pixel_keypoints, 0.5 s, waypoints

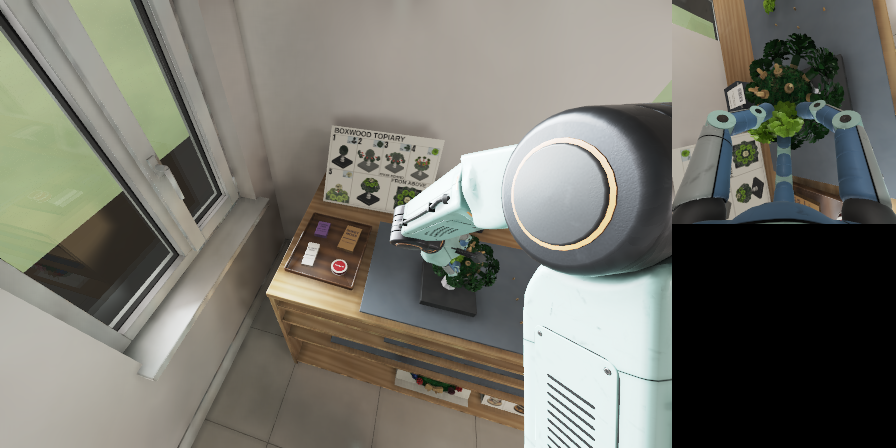R 303 78 698, 64 28 72, -66 67 33, 30, tips 0 -21 146, 21 12 146, -21 12 147. Base. Head 15 48. Camera 1570, 0 -67 -74

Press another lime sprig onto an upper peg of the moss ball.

R599528500625534498608554502t500497500i502501500m497501500 B500500500
